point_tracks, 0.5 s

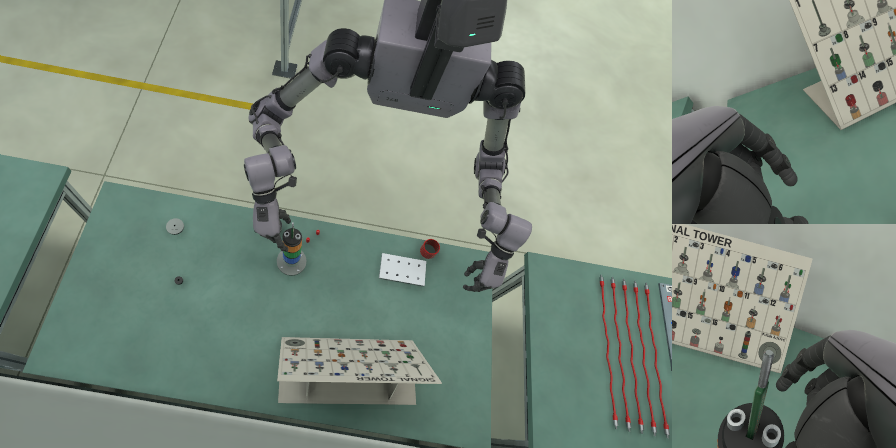R -148 32 1303, 28 40 87, -14 91 -38, 50, tips 15 1 124, 24 88 126, 5 44 68, -12 41 59, -27 39 54. L 409 174 1390, -39 33 86, 6 -92 38, 14, tips 15 -26 125, 22 -67 126, 5 -43 74, -11 -40 66, -27 -37 59. Base. Camera 1452, 10 -40 -91
0: (266.9, 216.8, 1.198)
1: (286.0, 223.0, 1.316)
2: (281.6, 245.3, 1.289)
3: (0.015, 0.001, 0.124)
4: (0.024, 0.088, 0.126)
5: (0.005, 0.044, 0.068)
6: (-0.012, 0.041, 0.059)
7: (-0.027, 0.039, 0.054)
10: (494.4, 270.2, 1.286)
11: (467.0, 274.0, 1.396)
12: (467.6, 284.7, 1.383)
13: (0.015, -0.026, 0.125)
14: (0.022, -0.067, 0.126)
15: (0.005, -0.043, 0.074)
16: (-0.011, -0.040, 0.066)
17: (-0.027, -0.037, 0.059)
base: (0.000, 0.000, 0.000)

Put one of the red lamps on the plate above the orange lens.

0: (252.1, 213.3, 1.184)
1: (272.9, 220.2, 1.302)
2: (268.3, 242.1, 1.276)
3: (0.015, 0.003, 0.124)
4: (0.024, 0.089, 0.126)
5: (0.005, 0.043, 0.074)
6: (-0.012, 0.040, 0.065)
7: (-0.027, 0.038, 0.059)
10: (494.0, 270.1, 1.287)
11: (466.7, 273.9, 1.396)
12: (467.2, 284.6, 1.384)
14: (0.023, -0.067, 0.126)
